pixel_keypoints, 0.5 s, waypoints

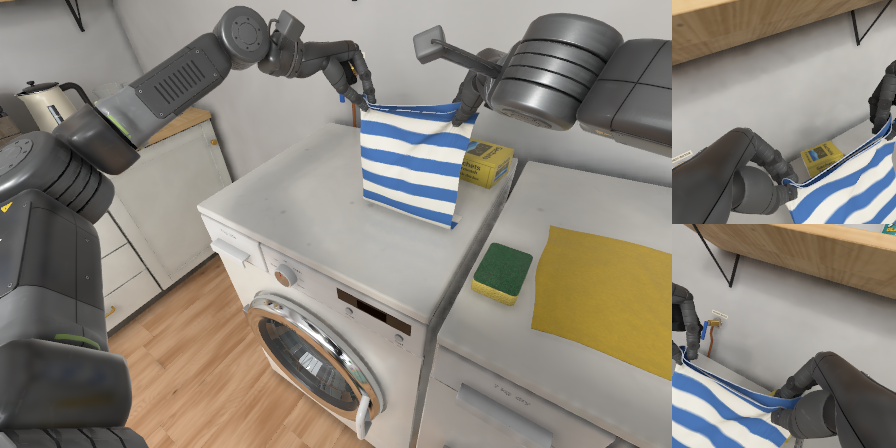R 186 -165 479, -6 28 96, 35 -89 28, 0, tips 14 39 125, 24 50 126, 7 51 126, -10 43 56, -22 42 51. L 52 -218 562, 60 61 52, -60 77 -21, 0, tips 15 -39 126, 23 -50 125, 8 -50 127, -10 -43 56, -22 -42 51. Head 36 32. Camera 425, -10 -77 -63

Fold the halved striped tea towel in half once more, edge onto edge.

R632365536599435530603419528t502522491i497490496m498491495r500500500l500500500 L469317522509400528516387525t502477491i498508496m497511493r500500500l500500500 E500500
